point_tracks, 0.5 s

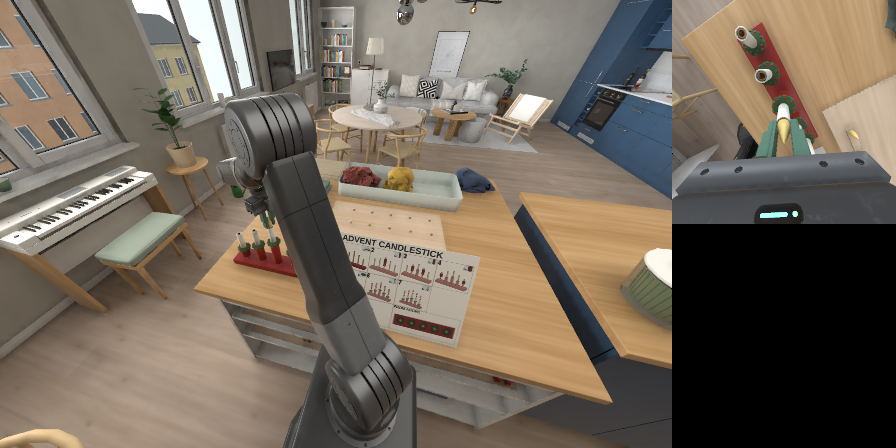R -238 -4 799, 0 76 65, 62 -51 60, 18. Base. Head 15 40. Camera 755, 0 -76 -65
0: (261.1, 193.4, 0.722)
1: (264.0, 224.6, 0.788)
2: (272.3, 219.3, 0.811)
base: (0.000, 0.000, 0.000)
head: (0.256, 0.700)

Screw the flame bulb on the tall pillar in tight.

0: (261.5, 193.7, 0.721)
1: (262.5, 226.0, 0.783)
2: (274.3, 218.5, 0.815)
head: (0.253, 0.700)
